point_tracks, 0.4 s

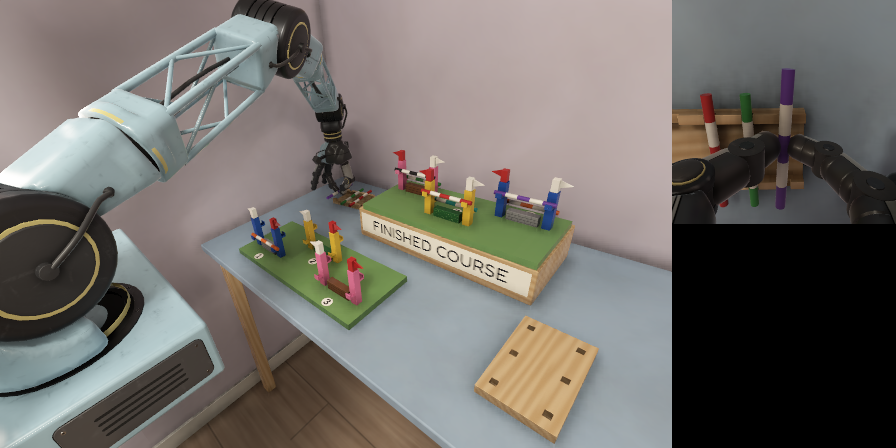R 12 -126 1202, 12 86 50, -73 -26 63, 4, tips 0 -15 175, 30 102 174, 0 12 177, -30 104 172. Base. Camera 544, -12 -86 -50
0: (334.3, 155.0, 1.142)
1: (340.9, 188.1, 1.194)
2: (335.9, 186.8, 1.209)
3: (0.000, -0.015, 0.175)
4: (0.030, 0.102, 0.174)
5: (0.000, 0.012, 0.177)
6: (-0.030, 0.104, 0.172)
base: (0.000, 0.000, 0.000)

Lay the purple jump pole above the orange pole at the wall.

0: (315.4, 159.2, 1.064)
1: (321.6, 194.8, 1.116)
2: (319.8, 192.6, 1.132)
3: (0.000, -0.002, 0.169)
4: (0.030, 0.098, 0.175)
5: (0.000, -0.008, 0.168)
6: (-0.030, 0.098, 0.175)
